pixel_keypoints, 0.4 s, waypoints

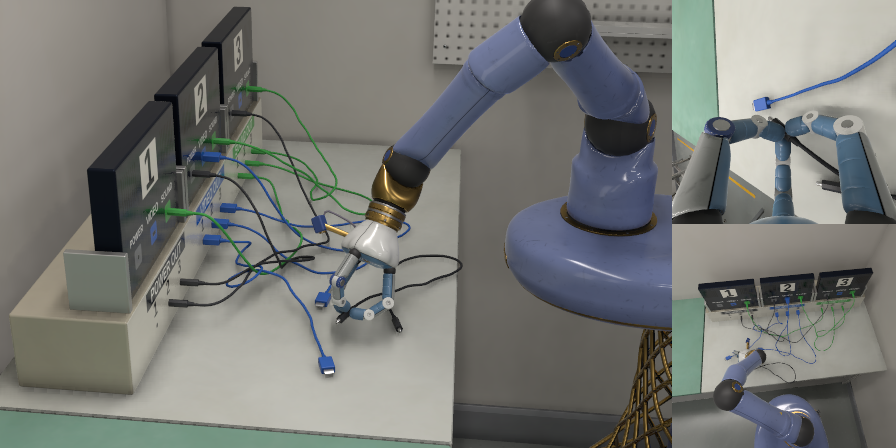R 13 139 1586, -38 92 -10, 50 30 81, 7, tips 0 -8 128, 11 4 131, -12 6 132. Base. Camera 1645, 1 -91 -42

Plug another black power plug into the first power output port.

R505541488457636497466643492t500504499i479495483m520492482 B500500500
